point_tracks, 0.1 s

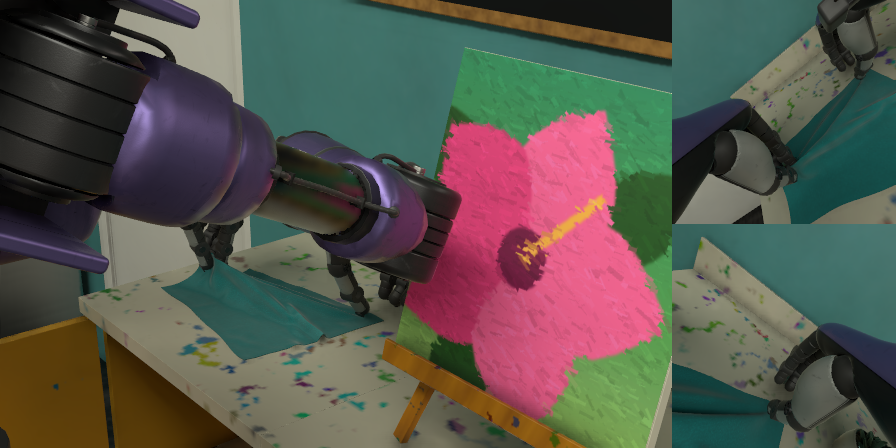R 67 124 1902, 13 89 44, 79 -36 49, 33, tips 26 52 218, 37 112 220, 7 111 220, -22 112 213, -48 116 191. L -223 57 2005, 2 93 36, -81 23 -55, 0, tips 26 -68 218, 37 -91 221, 7 -88 219, -22 -88 213, -48 -91 191. Camera 824, -2 -93 -36
0: (365.5, 233.1, 1.849)
1: (362.0, 300.7, 1.889)
2: (385.9, 288.6, 1.915)
3: (0.026, 0.052, 0.218)
4: (0.037, 0.112, 0.220)
5: (0.007, 0.111, 0.220)
6: (-0.022, 0.112, 0.213)
7: (-0.048, 0.116, 0.191)
10: (208.4, 192.2, 1.962)
11: (207.6, 255.7, 2.000)
12: (217.1, 253.1, 2.011)
13: (0.026, -0.068, 0.218)
14: (0.037, -0.091, 0.221)
15: (0.007, -0.088, 0.219)
16: (-0.022, -0.088, 0.213)
17: (-0.048, -0.091, 0.191)

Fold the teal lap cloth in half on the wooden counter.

0: (365.9, 235.1, 1.850)
1: (363.0, 302.6, 1.889)
2: (386.6, 290.5, 1.915)
4: (0.037, 0.111, 0.220)
10: (208.5, 192.3, 1.963)
11: (207.7, 255.8, 2.000)
12: (217.3, 253.1, 2.011)
13: (0.027, -0.085, 0.214)
14: (0.036, -0.080, 0.217)
15: (0.007, -0.084, 0.217)
